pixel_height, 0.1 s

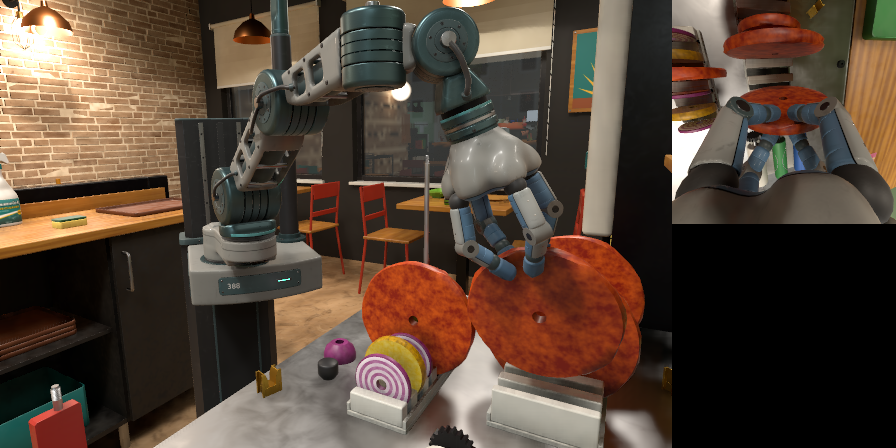R 215 146 512, 37 93 -4, 16 -10 -98, 20, tips 0 -19 156, 19 0 156, 0 20 156, -20 0 156. Base. Camera 382, 0 19 98, 100 3 0

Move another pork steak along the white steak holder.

R526270222502499497485t500527483i459500468m500459468r540500469 B500500500
